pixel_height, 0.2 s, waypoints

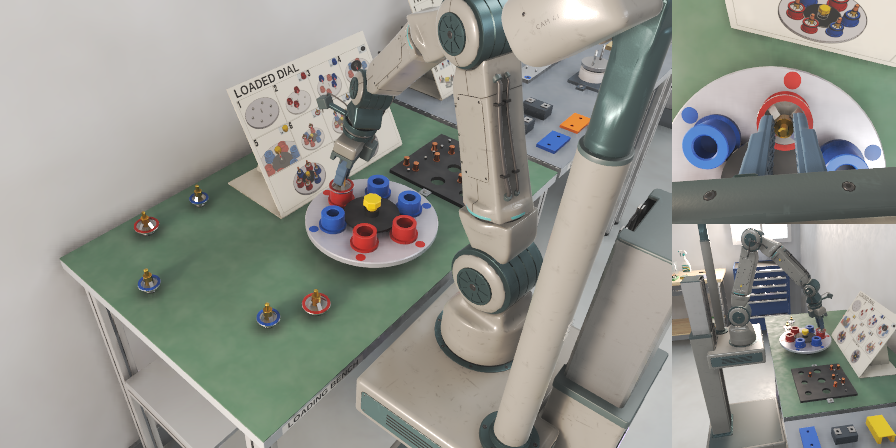R 15 769 1069, -25 96 11, 44 1 90, 16. Base. Camera 885, 0 64 76, 100 0 0

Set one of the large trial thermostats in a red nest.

R341177111500500500484
